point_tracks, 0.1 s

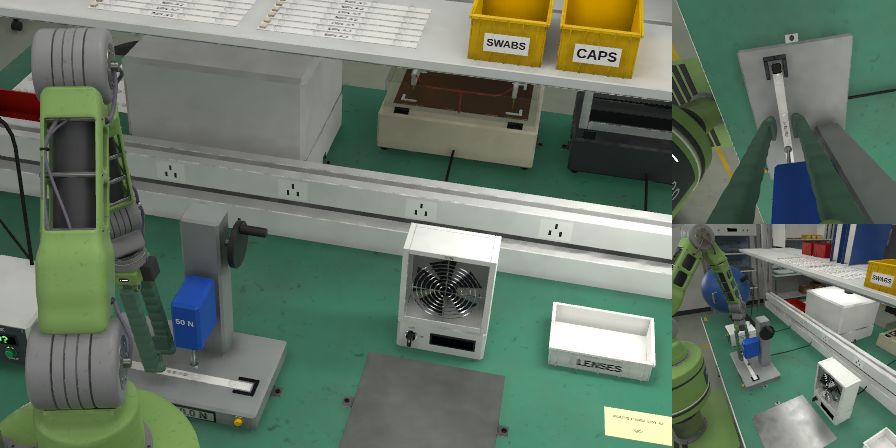R -339 248 1897, 14 83 54, 24 -56 79, 30. Camera 2210, 2 -82 -58
0: (142.1, 303.4, 1.832)
1: (152.8, 361.4, 1.877)
2: (162.7, 344.0, 1.917)

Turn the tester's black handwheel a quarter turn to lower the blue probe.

0: (137.5, 283.2, 1.803)
1: (147.5, 342.6, 1.848)
2: (157.3, 325.3, 1.888)
